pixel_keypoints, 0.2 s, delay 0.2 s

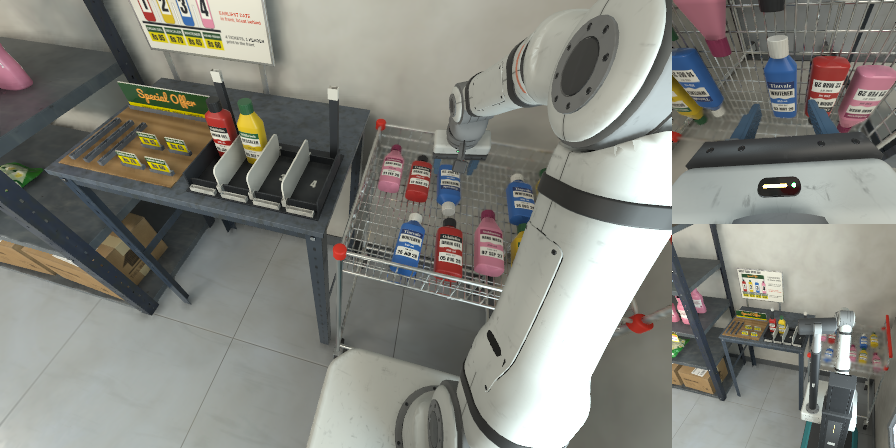R 288 -136 740, 19 37 91, -97 -9 24, 67. Base. Camera 1413, 0 -61 -79

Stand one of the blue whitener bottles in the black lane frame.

R624381522633427519597423519
